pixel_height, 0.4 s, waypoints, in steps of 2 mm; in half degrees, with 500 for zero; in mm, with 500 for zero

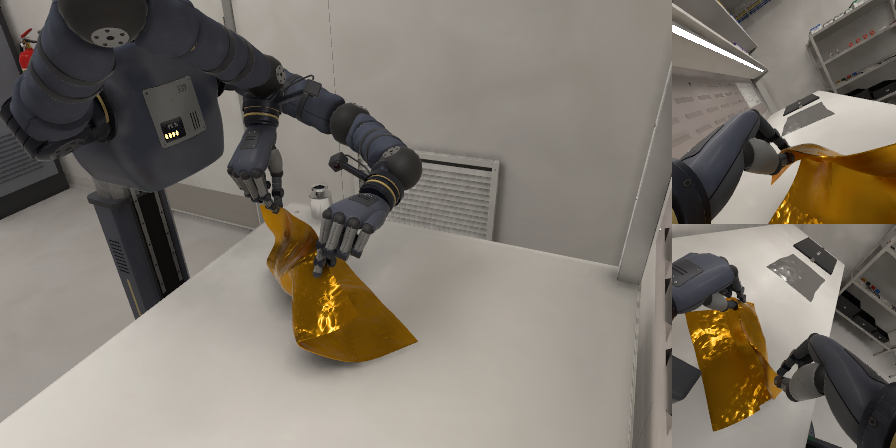R -135 380 749, 17 98 1, -42 8 -90, 0, tips 16 40 123, 17 53 124, 7 45 63, -10 43 56, -22 42 51. L -52 405 584, -45 76 -46, 32 62 72, 0, tips 15 -38 125, 17 -52 126, 6 -44 63, -10 -41 57, -22 -42 51. Camera 1381, -4 49 87, 100 8 0

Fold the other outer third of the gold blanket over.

R292208491500500497500t504531484i506471483m500500500r500500500l500500500 L339264486499500501500t505462480i508537478m500500500r499499499l500500500
